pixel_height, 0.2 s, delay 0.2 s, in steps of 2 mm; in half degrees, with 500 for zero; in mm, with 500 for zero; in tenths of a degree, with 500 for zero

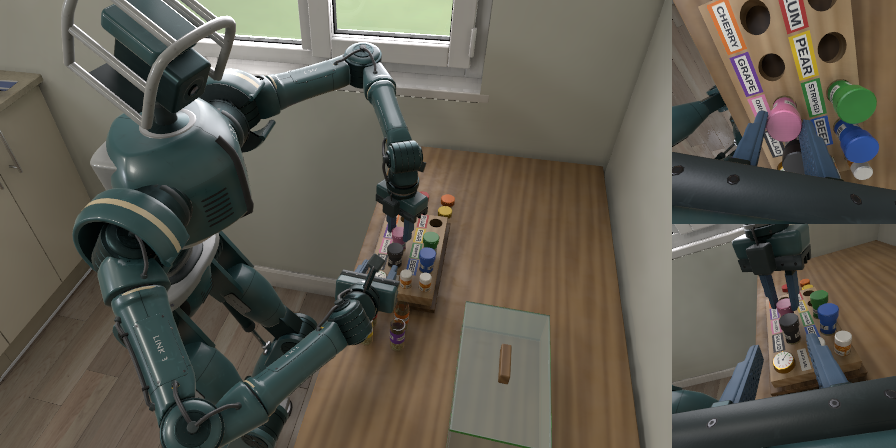R 47 813 759, 29 34 89, 95 1 -31, 48. L 103 858 917, -1 100 2, 70 2 -72, 36. Base. Camera 1752, -3 67 74, 100 5 0

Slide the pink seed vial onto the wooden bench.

R391238471500496500500 L400214472500500500464 B500500500
